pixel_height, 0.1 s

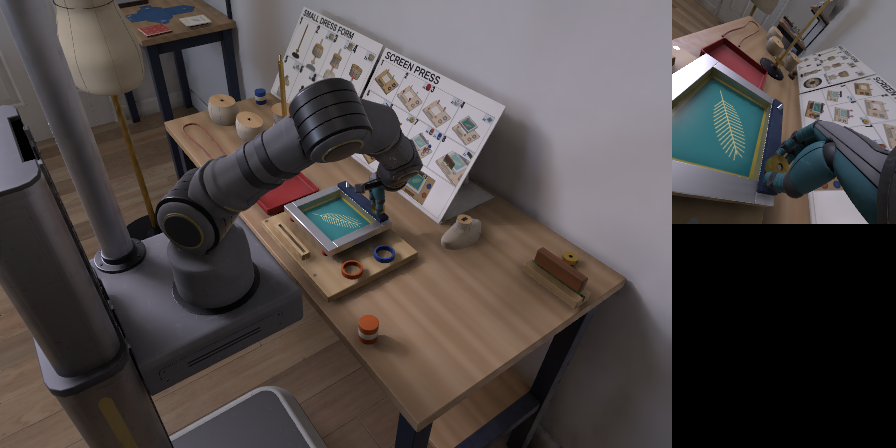R 90 685 880, 0 100 -1, -16 0 99, 22, tips 15 23 104, 18 57 105, 2 57 105. Base. Camera 762, 0 64 77, 100 0 0

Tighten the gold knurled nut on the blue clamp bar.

R377206077501563500485t501525491i499486495m501490496 B500500500
